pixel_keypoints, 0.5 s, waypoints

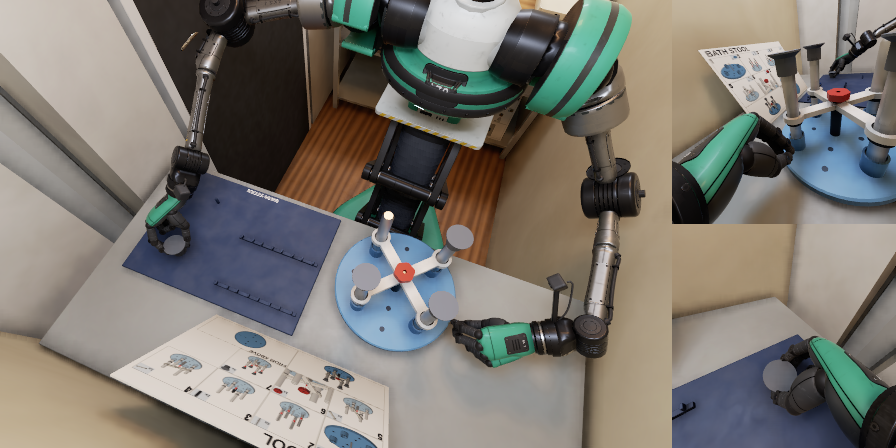R -393 53 826, 13 82 56, -95 26 -16, 27, tips 15 24 124, 23 67 125, 6 65 124, -10 41 62, -21 40 56. L 259 215 708, -45 5 89, 86 -23 45, 0, tips 16 -45 123, 23 -51 125, 6 -48 124, -10 -43 56, -22 -42 51. Base. Camera 804, 2 -45 -89

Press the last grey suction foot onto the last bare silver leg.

R308444402342508413328516413t503532489i498482495m499485494r500500496l500500497 L673672500t502485493i498509496m499506497r500500500l500500500 B500500500
